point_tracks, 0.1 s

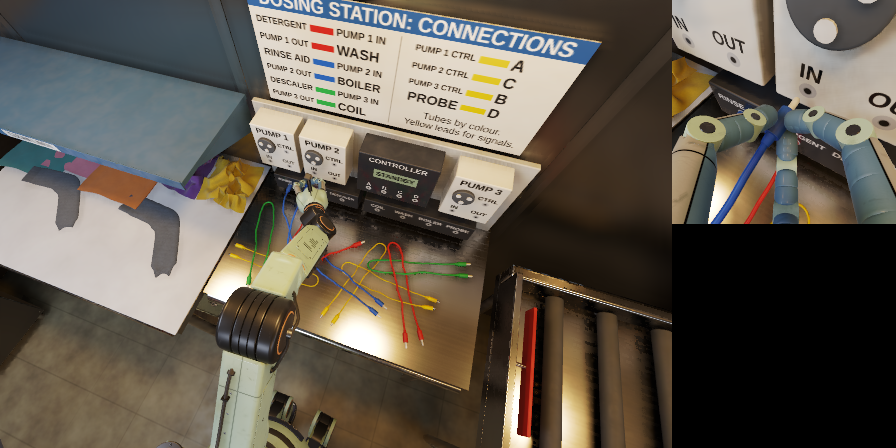R -85 -129 1015, -15 -60 79, 90 24 35, 10, tips 0 -15 147, 8 5 144, -11 10 147. Base. Camera 1909, -2 -48 -88
0: (312.0, 203.5, 0.921)
1: (304.2, 181.7, 1.010)
2: (312.8, 184.3, 1.021)
3: (0.000, -0.015, 0.147)
4: (0.008, 0.005, 0.144)
5: (-0.011, 0.010, 0.147)
base: (0.000, 0.000, 0.000)

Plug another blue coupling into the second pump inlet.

0: (312.3, 203.7, 0.923)
1: (306.0, 181.5, 1.012)
2: (311.7, 183.3, 1.019)
3: (0.000, -0.011, 0.146)
4: (0.007, 0.005, 0.144)
5: (-0.008, 0.004, 0.144)
